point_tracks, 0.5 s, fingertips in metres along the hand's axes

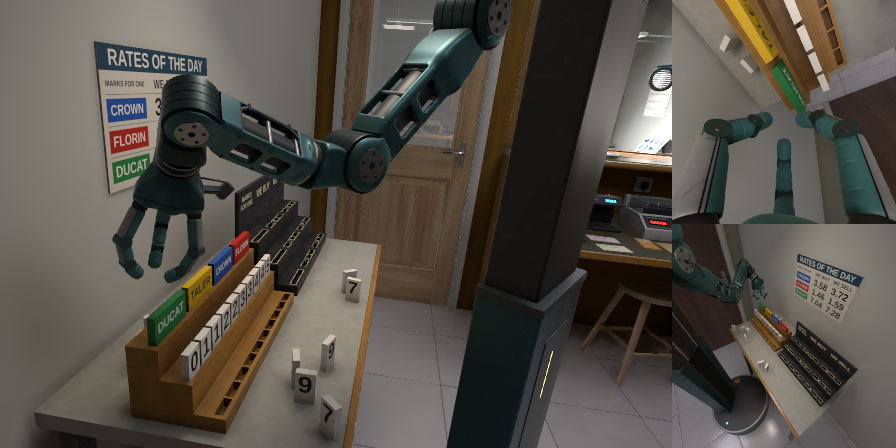R -260 61 614, -29 93 23, 35 33 -88, 33, tips 0 -25 152, 22 12 153, -22 12 152. Base. Camera 503, 7 -95 -31
0: (170.8, 186.1, 0.586)
1: (154.5, 258.1, 0.637)
2: (153.8, 273.4, 0.591)
3 thumb: (0.000, -0.025, 0.152)
4 index: (0.022, 0.012, 0.153)
5 middle: (-0.022, 0.012, 0.152)
base: (0.000, 0.000, 0.000)

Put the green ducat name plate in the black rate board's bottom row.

0: (160.9, 225.4, 0.608)
1: (160.1, 291.1, 0.669)
2: (160.0, 309.0, 0.623)
3 thumb: (0.000, -0.025, 0.153)
4 index: (0.022, 0.013, 0.153)
5 middle: (-0.022, 0.013, 0.152)
